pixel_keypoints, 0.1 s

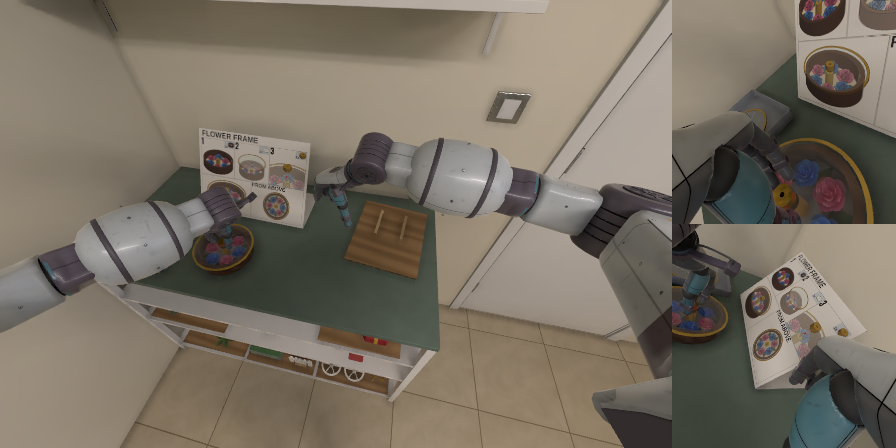R -13 -44 775, 0 67 74, -65 -56 51, 85, tips 21 -14 152, 22 128 153, 8 54 93. L -366 53 852, 0 67 74, 84 40 -36, 34, tips 21 -31 154, 34 -85 155, 9 -86 155. Base. Head -9 48. Camera 732, 0 -67 -74

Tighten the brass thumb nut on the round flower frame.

R494427500507492497483462503t501500500i500502500m500500500 L372484501390526503381519498t500493500i500505500m500505500 B500500500
